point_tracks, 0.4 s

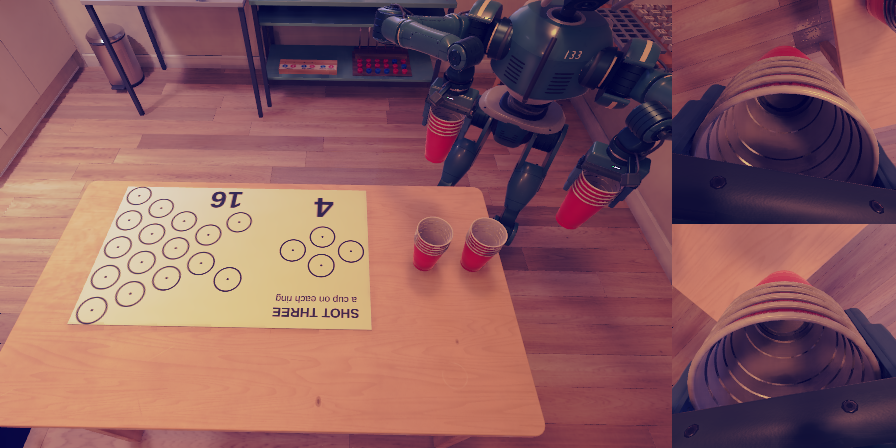R 290 -261 1025, -1 59 81, -86 -42 30, 94. L 597 -73 893, -1 58 81, -86 -42 30, 91. Base. Camera 975, 1 -58 -81
0: (454.3, 87.0, 0.928)
1: (462.9, 133.5, 1.008)
2: (423.1, 118.9, 1.042)
10: (621.1, 154.7, 0.796)
11: (565.1, 182.8, 0.909)
12: (614.9, 201.5, 0.877)
base: (0.000, 0.000, 0.000)

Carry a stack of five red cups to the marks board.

0: (454.4, 87.0, 0.928)
1: (462.5, 133.2, 1.008)
2: (423.7, 119.0, 1.041)
10: (621.3, 154.7, 0.795)
11: (565.8, 183.0, 0.909)
12: (614.5, 201.3, 0.877)
base: (0.000, -0.008, 0.028)
